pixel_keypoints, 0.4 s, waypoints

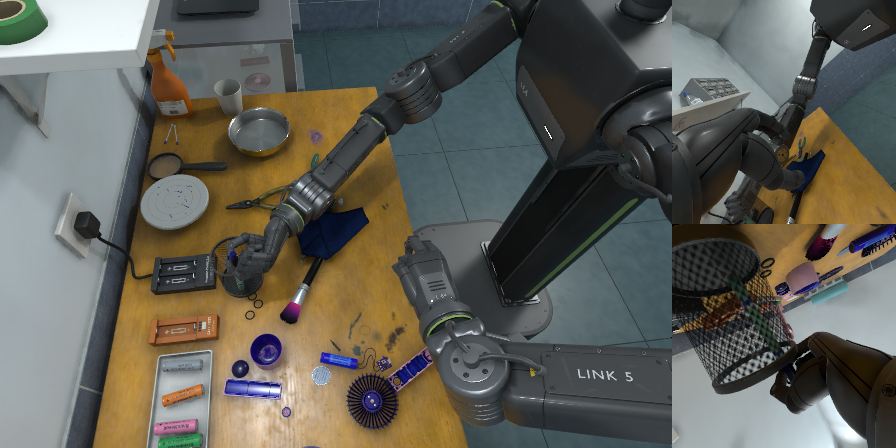R -188 60 653, -91 10 -41, 23 93 -29, 0, tips 18 34 88, 17 44 93, 5 37 53, -9 36 47, -18 35 43. L 120 68 572, -10 5 99, 17 99 -3, 44, tips 13 -11 104, 20 -68 105, 6 -68 105, -9 -34 55, -18 -33 50. Camera 721, 1 -54 -84

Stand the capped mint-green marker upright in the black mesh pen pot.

R456536502t501508496i502491493m500500500r500500500l500500500 L612579500t500501500i500499499m500499500r500500499l501500499
